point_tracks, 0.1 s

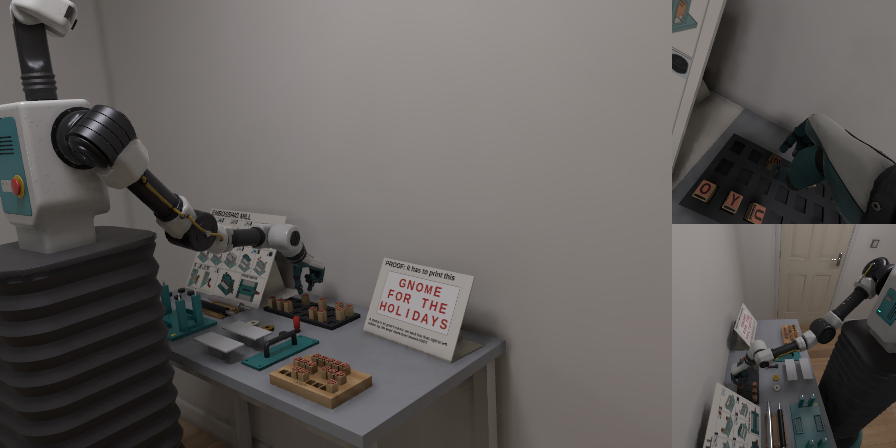R -93 195 1784, -7 94 34, 69 -20 69, 10, tips 15 29 124, 15 65 126, 6 44 74, -10 40 66, -22 39 59. Base. Camera 595, -8 -98 -20
0: (306.4, 251.0, 1.744)
1: (300.8, 288.8, 1.774)
2: (308.0, 286.1, 1.795)
3: (0.015, 0.029, 0.124)
4: (0.015, 0.065, 0.126)
5: (0.006, 0.044, 0.074)
6: (-0.010, 0.040, 0.066)
7: (-0.022, 0.039, 0.059)
base: (0.000, 0.000, 0.000)

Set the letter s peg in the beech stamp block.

0: (306.1, 254.2, 1.746)
1: (300.5, 292.0, 1.776)
2: (307.7, 289.2, 1.797)
4: (0.015, 0.065, 0.125)
5: (0.006, 0.043, 0.074)
7: (-0.021, 0.039, 0.059)
